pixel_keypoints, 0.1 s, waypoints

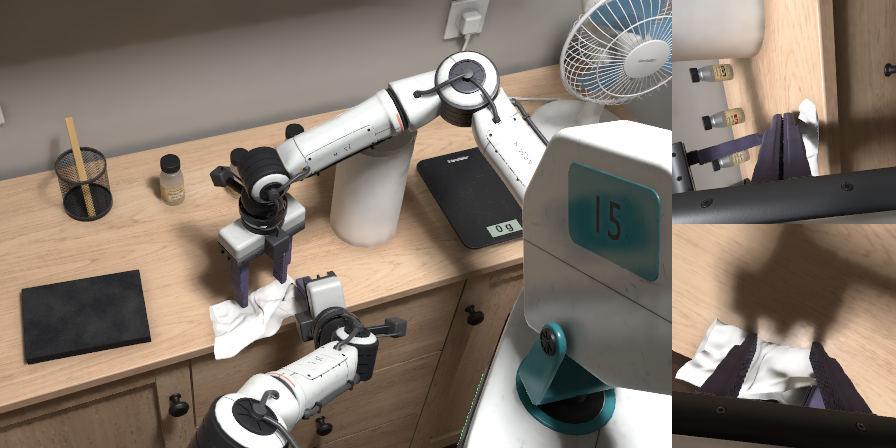R -120 99 1363, -8 65 76, 75 -46 48, 67. L -49 99 1353, -27 -28 92, 16 93 33, 1. Camera 1962, 9 -65 -76

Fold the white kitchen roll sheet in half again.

R426521501402613500446571502 L495657499475605494473591494
